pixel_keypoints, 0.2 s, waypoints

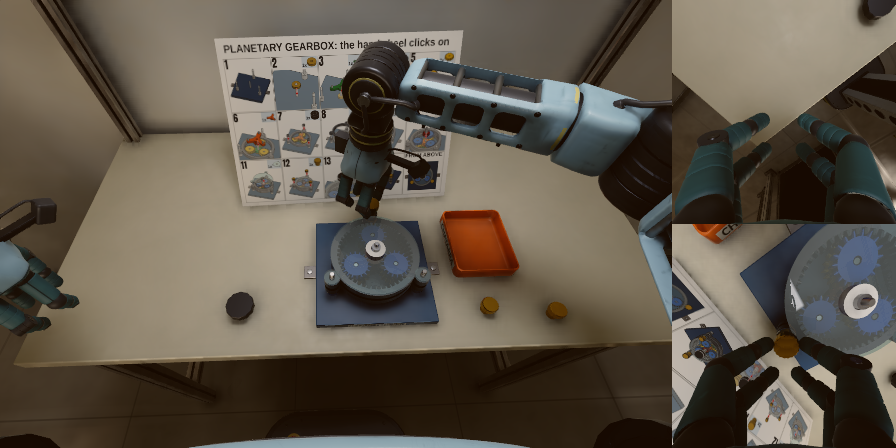R 48 -45 570, 0 57 82, -48 72 -50, 25, tips 19 -18 131, 19 23 131, -19 15 131, -19 -13 131. L -375 99 423, 0 56 83, 77 52 -36, 28, tips 19 22 131, 19 -23 131, -19 -22 131, -19 21 131. Base. Head -1 56. Camera 539, 0 -56 -83

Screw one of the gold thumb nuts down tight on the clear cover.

R533382502534449498520470507t500500500i500500500m500496501r500504500 L132544498221631497203594500t500501500i500500500m500500500r500500500 B499501499
